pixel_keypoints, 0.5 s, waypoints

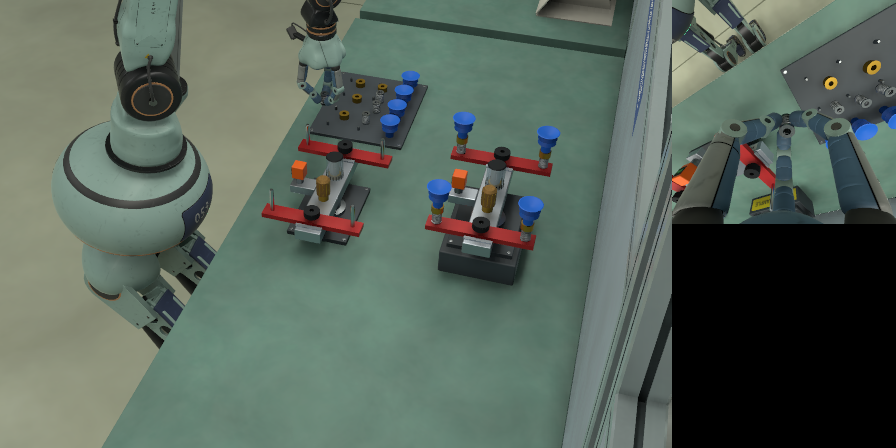R -27 -266 1975, 1 74 67, 97 -17 17, 11, tips 0 -11 146, 14 8 146, -12 7 146. Base. Camera 1230, -1 -75 -66

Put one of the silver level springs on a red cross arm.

R469252442465332445475330444t500511494i486491491m515492490
